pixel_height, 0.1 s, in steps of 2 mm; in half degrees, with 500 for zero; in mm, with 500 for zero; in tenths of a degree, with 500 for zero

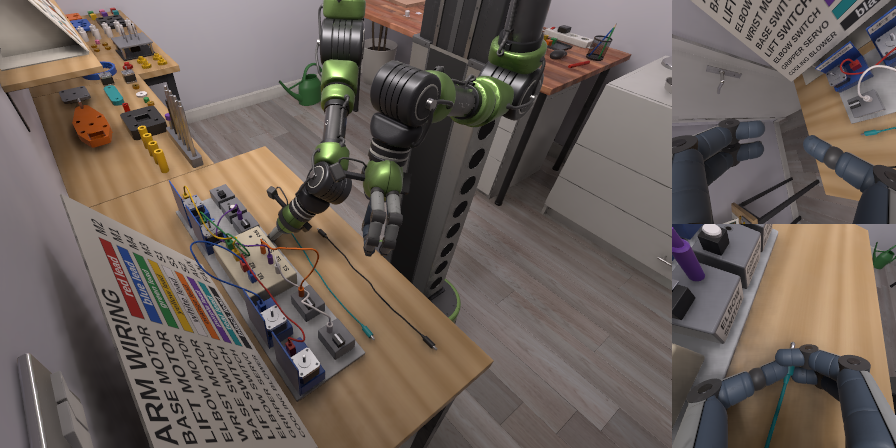R -124 696 716, -35 76 55, 59 -28 76, 0, tips 0 -5 126, 12 1 127, -12 14 130. L 63 435 384, -14 61 -78, -10 77 63, 37, tips 0 27 129, 12 -26 131, -12 -27 130. Base. Camera 1502, 1 70 72, 100 -2 0

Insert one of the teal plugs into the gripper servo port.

R281222405500500500500t500510494i500494496m500484491 L371254533500500500499t500500500i500500500m500500500 B500500500
